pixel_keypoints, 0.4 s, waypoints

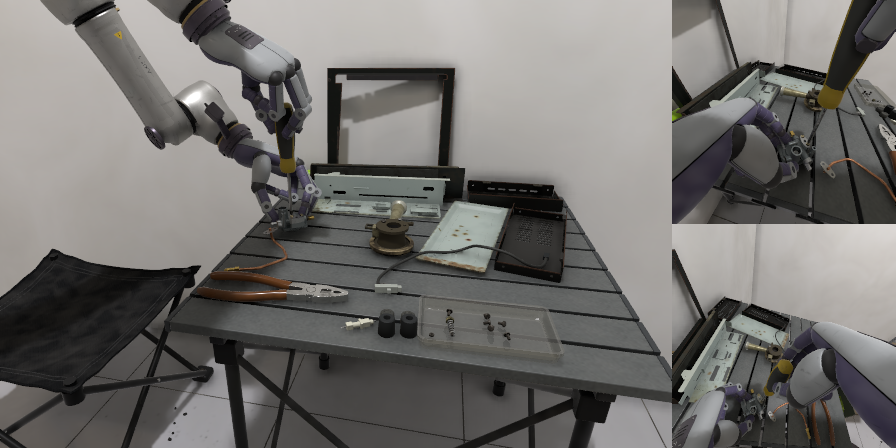R -76 -143 660, 14 75 64, 90 18 -41, 15, tips 14 36 136, 24 70 138, 6 64 137, -11 28 71. L -80 -15 769, 19 95 -23, -95 13 -28, 30, tips 17 -29 136, 24 -73 137, 6 -79 137, -11 -28 70. Camera 320, -1 -91 -40

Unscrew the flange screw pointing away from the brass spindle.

R439226497438353487452350517t503521493i499483494m499496499r500500500 L440391500441492503461487497t496479494i501505499m499517493r500500500
